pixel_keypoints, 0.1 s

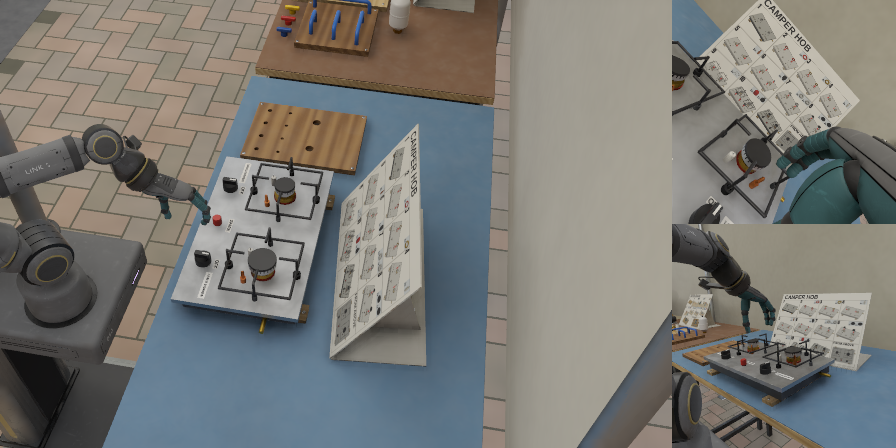R -289 -15 1370, 7 66 74, 98 8 -16, 62, tips 13 1 105, 20 75 106, 5 76 105. Base. Camera 1229, 3 -65 -76

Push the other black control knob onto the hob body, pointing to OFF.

R354432508350494506380499510t500510500i500489500m500488500 B500500500
